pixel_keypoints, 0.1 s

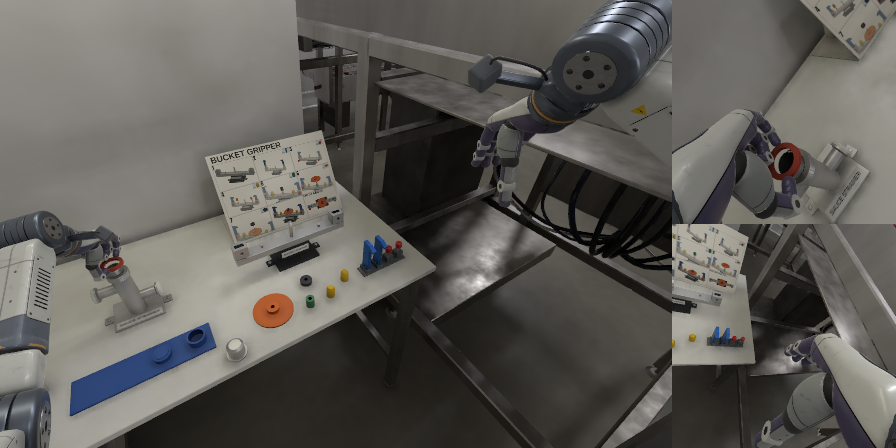R 243 -73 494, 0 78 62, 6 -62 78, 96, tips 15 -12 123, 21 106 124, 4 106 125, -13 107 122, -28 104 102. L -534 102 756, -2 77 63, 14 63 -76, 26, tips 16 -19 106, 16 -76 107, 6 -43 73, -10 -40 65, -21 -39 58. Base. Camera 1539, 0 -78 -62

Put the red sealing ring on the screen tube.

R681311500 L256508507275574509282557502t500499500i500501499m500500499r500500500l499500499 B500500500
